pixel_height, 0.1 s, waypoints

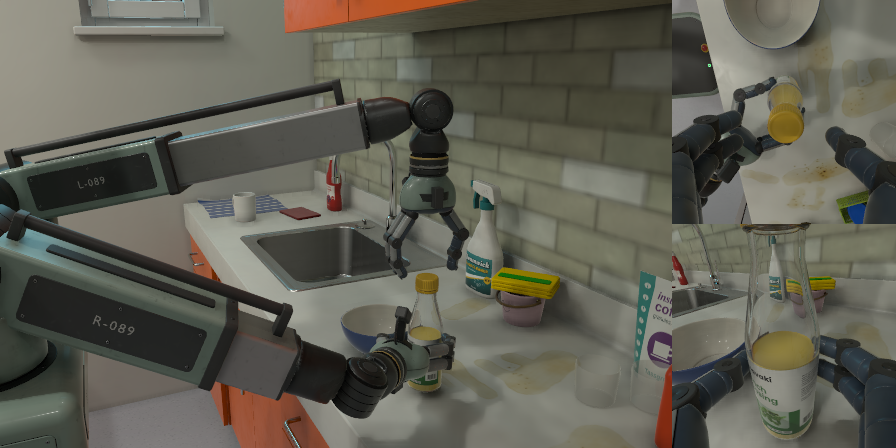R 138 447 885, 48 17 86, 87 0 -49, 50, tips 0 -34 145, 12 33 146, -12 33 146. L 139 312 889, -1 100 0, 97 0 25, 73, tips 0 46 146, 12 -44 147, -12 -44 147. Camera 540, -1 26 96, 100 2 0

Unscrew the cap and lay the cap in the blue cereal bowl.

R424340094500500499486t500533489i500474493m500474493 L426275208500504499501t500500500i500499500m500499500
